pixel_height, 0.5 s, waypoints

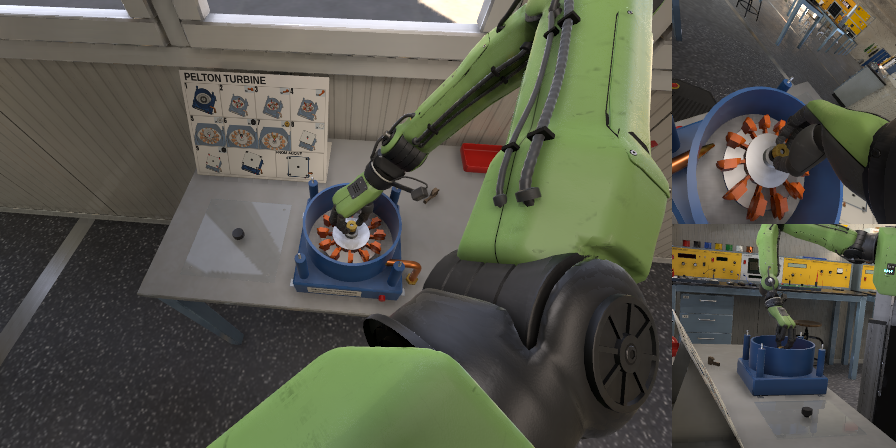R 38 570 365, 3 100 6, -94 5 -33, 18, tips 15 31 124, 24 63 125, 5 64 126, -10 41 59. Base. Head -37 57. Camera 707, 0 84 54, 100 0 0

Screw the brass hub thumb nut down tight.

R351223135493538505486t501513497i499494498m500492497r500502497 B500500500
